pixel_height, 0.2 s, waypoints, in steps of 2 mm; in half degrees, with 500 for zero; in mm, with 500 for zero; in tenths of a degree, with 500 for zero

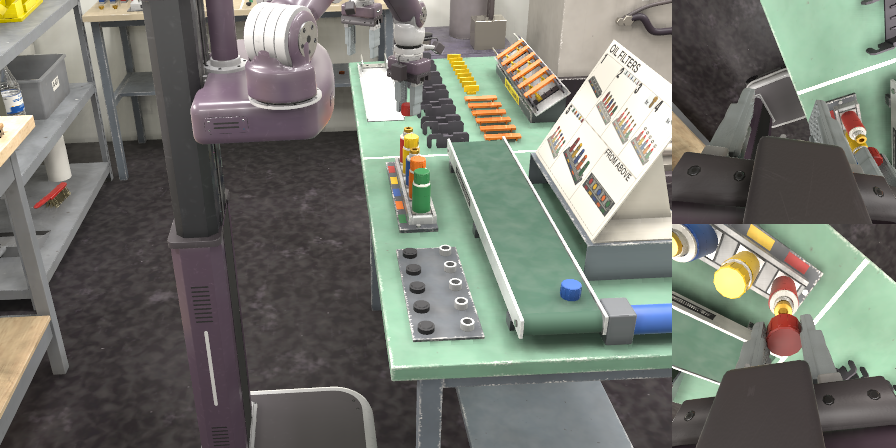R 150 653 1786, -1 100 -1, -70 0 71, 33. L 48 572 2000, 0 100 0, 86 0 -51, 57. Base. Camera 1683, -2 47 88, 100 4 0

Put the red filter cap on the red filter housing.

R407118500500500500467 L362050556 B500500500
